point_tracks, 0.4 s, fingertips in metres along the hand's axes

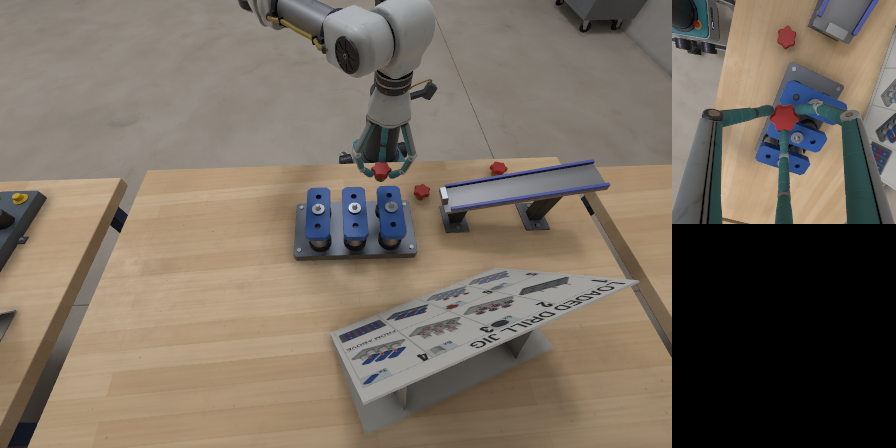R 102 -124 683, 3 53 84, -11 84 -53, 37, tips 0 -24 198, 22 13 199, -22 13 199. Base. Camera 679, -3 -54 -84
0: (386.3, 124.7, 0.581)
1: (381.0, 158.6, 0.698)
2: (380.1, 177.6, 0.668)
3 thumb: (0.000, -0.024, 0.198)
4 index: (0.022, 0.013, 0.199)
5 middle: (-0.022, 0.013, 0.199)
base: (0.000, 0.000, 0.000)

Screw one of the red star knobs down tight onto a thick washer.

0: (403.4, 145.8, 0.553)
1: (391.9, 180.5, 0.665)
2: (396.7, 195.6, 0.642)
3 thumb: (0.000, -0.006, 0.193)
4 index: (-0.001, -0.001, 0.190)
5 middle: (0.002, -0.002, 0.190)
